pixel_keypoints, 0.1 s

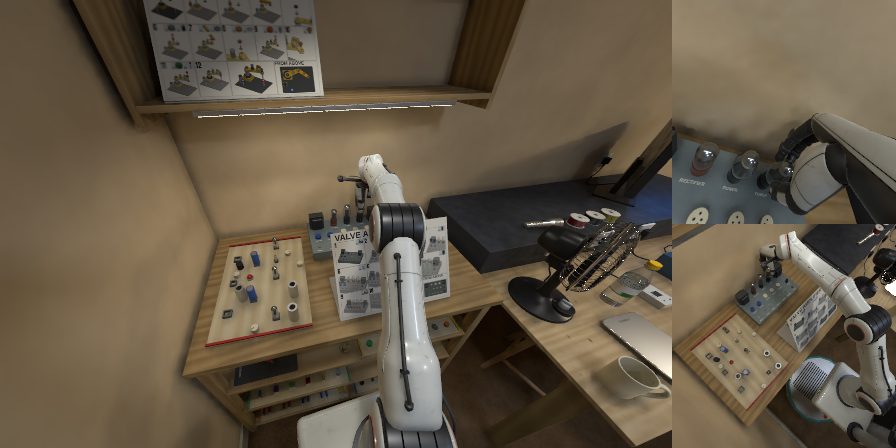R 116 -84 1073, 1 79 62, 7 -61 79, 32, tips 21 39 176, 34 92 178, 9 93 178, -14 61 79, -32 59 72. Base. Camera 1545, 0 -79 -61

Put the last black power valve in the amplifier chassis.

R525440503523477508523470497t504530490i498485496m499483493r499501500l501500500 B500500500
